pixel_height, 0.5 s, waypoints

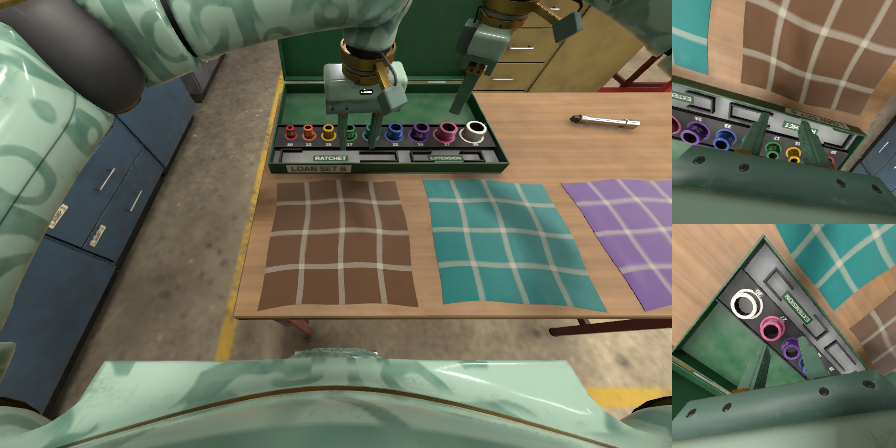R 243 260 427, 0 100 0, -50 0 -87, 41. L 39 281 335, 0 100 4, -100 0 -7, 42. Base. Head 0 60. Camera 382, 0 87 50, 100 0 0

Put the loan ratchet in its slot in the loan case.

R460099122500501500500 L357148097496499500500 B500500500
